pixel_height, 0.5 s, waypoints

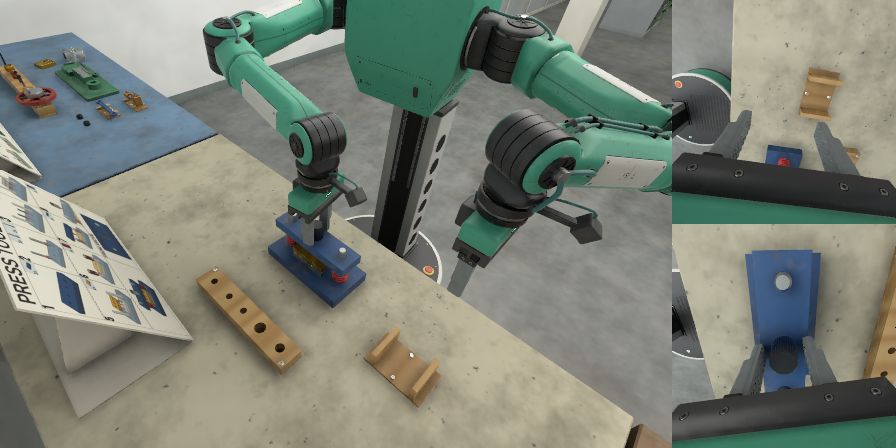R -10 520 511, 1 100 -1, -56 0 -83, 43. L 223 419 341, 0 100 0, -69 0 -72, 72. Camera 631, 4 70 72, 100 -6 0

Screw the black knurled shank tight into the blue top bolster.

R316230111500500500490 L470270212500500500500
